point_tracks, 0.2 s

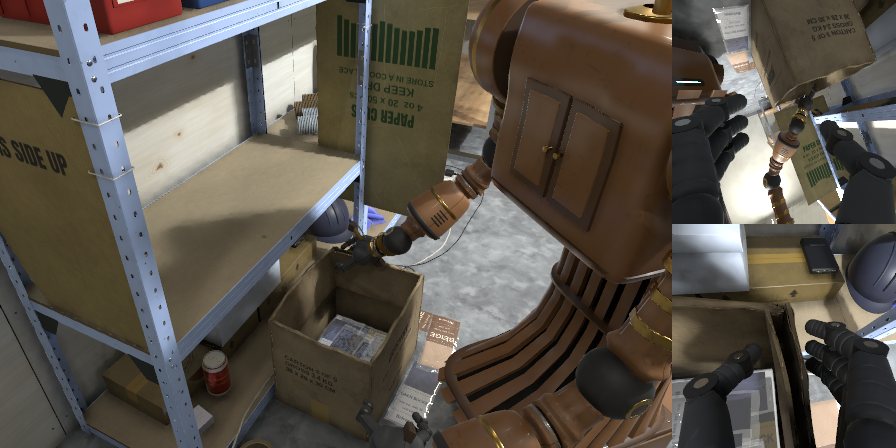R 25 103 1502, -59 25 77, 53 -60 60, 45, tips 0 -33 145, 23 30 147, 0 30 147, -23 30 147. L 102 366 953, 2 -14 99, -88 -48 -5, 75, tips 0 47 145, 23 -45 147, 0 -45 147, -23 -45 147. Camera 1204, 0 -82 -57
0: (369.1, 248.7, 1.410)
1: (337.6, 264.5, 1.482)
2: (348.9, 250.6, 1.521)
3: (0.000, -0.033, 0.145)
4: (0.023, 0.030, 0.147)
5: (0.000, 0.030, 0.147)
6: (-0.023, 0.030, 0.147)
10: (395.3, 454.0, 0.834)
11: (366.9, 405.1, 0.950)
12: (410.7, 428.0, 0.955)
13: (0.000, 0.047, 0.145)
14: (0.023, -0.045, 0.147)
15: (0.000, -0.045, 0.147)
16: (-0.023, -0.045, 0.147)

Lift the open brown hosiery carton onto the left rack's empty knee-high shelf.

0: (369.1, 248.8, 1.410)
1: (338.4, 263.5, 1.485)
2: (348.1, 251.5, 1.519)
3: (0.000, -0.028, 0.145)
4: (0.023, 0.025, 0.147)
5: (0.000, 0.025, 0.147)
6: (-0.023, 0.025, 0.147)
10: (395.4, 454.1, 0.834)
11: (366.9, 405.1, 0.950)
12: (410.7, 428.1, 0.955)
13: (0.000, 0.048, 0.146)
14: (0.023, -0.046, 0.147)
15: (0.000, -0.046, 0.147)
16: (-0.023, -0.046, 0.147)
